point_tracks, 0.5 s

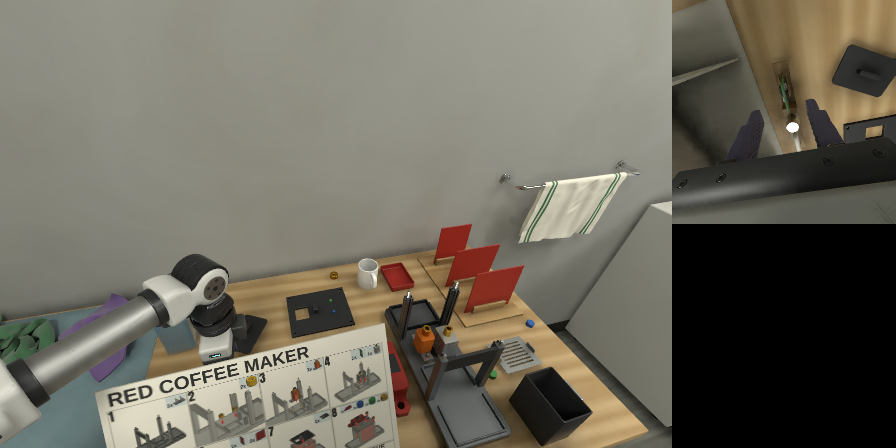R -208 269 587, 1 82 57, -23 -55 80, 51. Base. Camera 680, 0 -82 -57
0: (215.1, 321.1, 0.519)
1: (228.5, 377.6, 0.558)
2: (230.3, 344.1, 0.616)
base: (0.000, 0.000, 0.000)

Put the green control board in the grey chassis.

0: (215.0, 321.0, 0.519)
1: (228.6, 370.1, 0.570)
2: (229.7, 350.3, 0.604)
